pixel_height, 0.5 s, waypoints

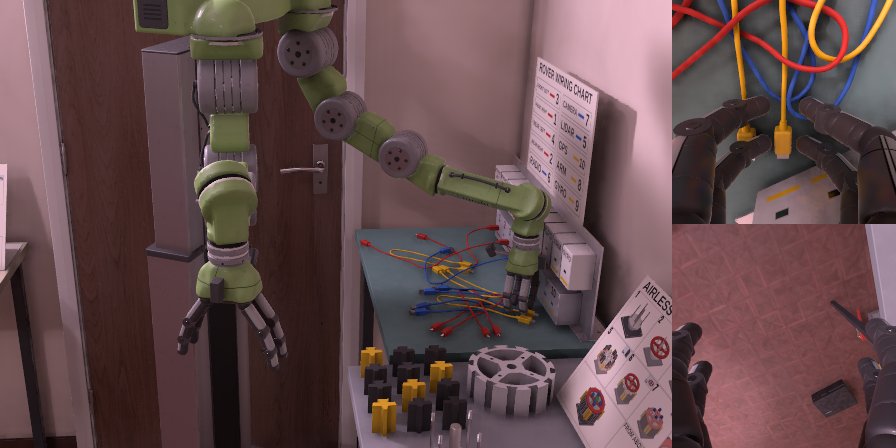R -153 654 1141, 0 100 0, 96 0 -29, 126, tips 18 -74 147, 18 74 147, -18 74 147, -18 -74 147. L 436 896 1774, 0 100 -1, 49 0 87, 22, tips 19 19 147, 18 -19 147, -18 -18 146, -18 19 146. Base. Camera 918, 0 37 93, 100 -1 0

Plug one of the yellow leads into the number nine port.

R231347265500500500500 L518307013500500499501t500500500i500500500m500500500r500500500 B500500500
